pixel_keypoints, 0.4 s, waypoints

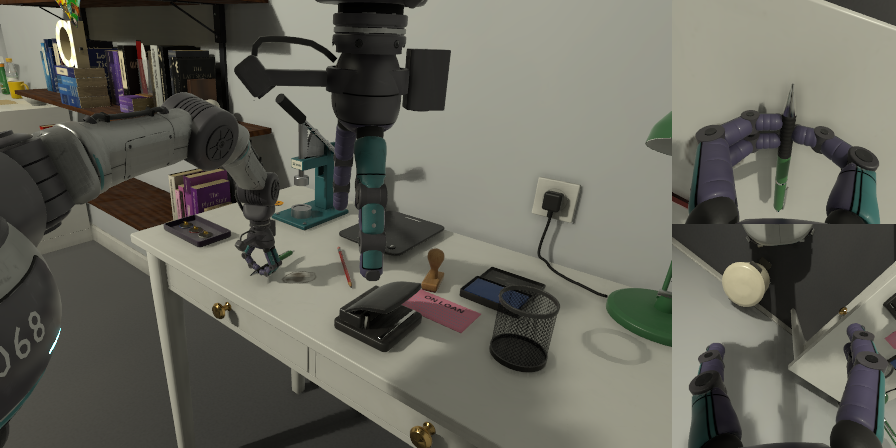R 14 -1 278, -3 93 38, -7 -38 92, 83, tips 0 -50 96, 8 49 97, -8 49 97. L -143 95 894, -3 93 37, -86 -21 47, 5, tips 0 10 83, 8 -6 84, -8 -6 84. Camera 441, 3 -93 -38

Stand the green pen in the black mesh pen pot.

R534167499 L440437428449539396460536404t500495497i500505497m500505497
